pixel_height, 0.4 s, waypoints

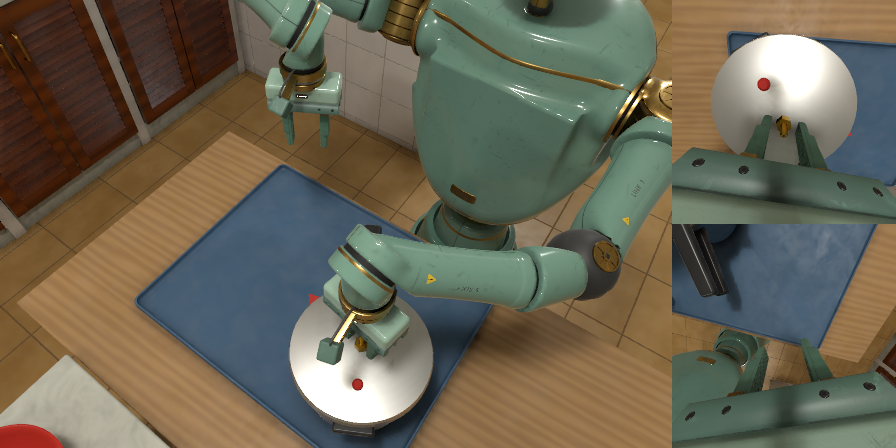R -45 587 616, 0 100 0, -99 0 12, 46. L 41 678 291, 1 100 0, -70 0 71, 34. Base. Camera 846, 0 80 59, 100 0 0

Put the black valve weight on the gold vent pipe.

R307136259 L385312208500499500505 B500500500
